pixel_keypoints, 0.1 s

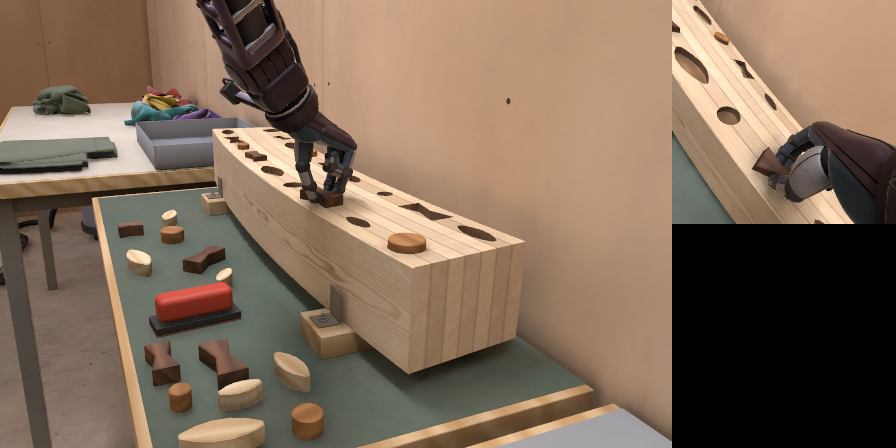R -18 -41 798, 0 94 33, 78 -21 59, 11, tips 13 27 104, 20 51 105, 6 51 105, -9 36 47, -18 35 43. Base. Camera 1126, 1 -95 -31

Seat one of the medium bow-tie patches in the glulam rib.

R486310498475452496497445499t500496500i500503500m500503500r500500500l501499501 B500500500
